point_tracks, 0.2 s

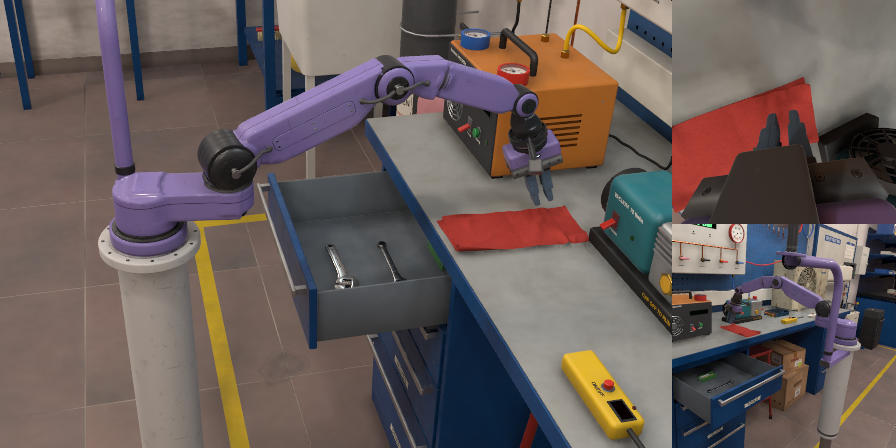R 391 -56 1707, 31 74 59, 94 -33 -7, 15. Camera 1136, 1 -85 -53
0: (529.2, 143.3, 1.636)
1: (531.6, 196.5, 1.708)
2: (549.1, 190.4, 1.706)

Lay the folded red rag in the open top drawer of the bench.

0: (514.4, 140.7, 1.615)
1: (506.7, 198.0, 1.683)
2: (529.3, 192.5, 1.685)
